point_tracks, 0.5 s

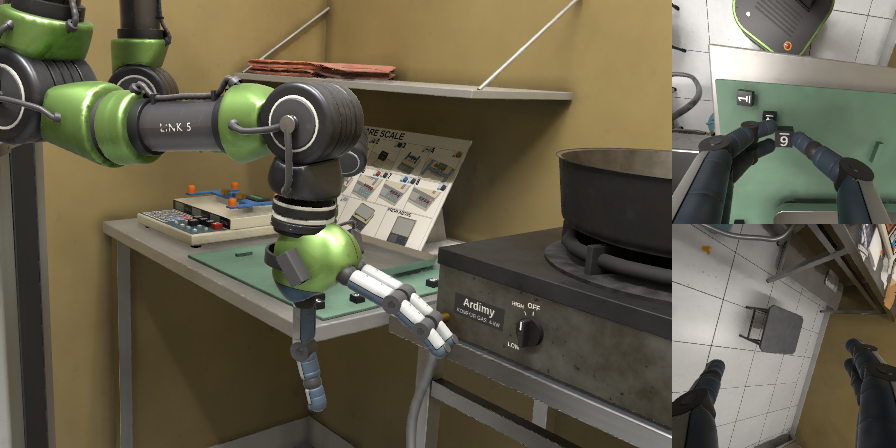R 35 134 670, 49 87 -7, 75 -46 -47, 126, tips 0 -75 146, 12 74 147, -12 74 147. L -41 75 1306, -6 97 23, -63 -22 74, 16, tips 0 17 145, 12 -16 146, -12 -16 146. Base. Camera 423, 5 -98 -21
0: (310.0, 254.7, 0.678)
1: (314.7, 394.8, 0.704)
2: (437.3, 336.6, 0.636)
3: (0.000, -0.075, 0.146)
4: (0.012, 0.074, 0.147)
5: (-0.012, 0.074, 0.147)
10: (316.0, 199.4, 1.278)
11: (306.4, 261.5, 1.319)
12: (318.3, 266.7, 1.292)
13: (0.000, 0.017, 0.145)
14: (0.012, -0.016, 0.146)
15: (-0.012, -0.016, 0.146)
base: (0.000, 0.000, 0.000)

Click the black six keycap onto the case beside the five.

0: (310.4, 254.9, 0.678)
1: (315.1, 395.0, 0.704)
2: (437.7, 336.7, 0.636)
10: (265.9, 175.4, 1.411)
11: (259.5, 232.8, 1.449)
12: (265.3, 235.5, 1.434)
13: (0.000, 0.010, 0.142)
14: (0.012, -0.010, 0.144)
15: (-0.012, -0.010, 0.144)
